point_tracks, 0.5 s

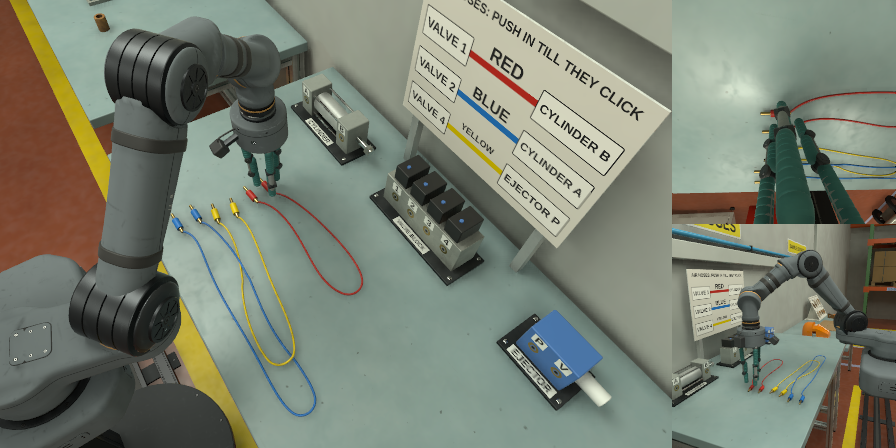R -144 -90 966, -3 56 83, 99 12 -4, 34. Base. Camera 787, 3 -56 -83
0: (261.5, 140.6, 0.866)
1: (254.8, 179.2, 0.967)
2: (279.8, 182.2, 0.965)
base: (0.000, 0.000, 0.000)

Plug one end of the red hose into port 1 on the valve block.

0: (262.7, 147.7, 0.883)
1: (261.4, 186.0, 0.983)
2: (274.5, 187.7, 0.981)
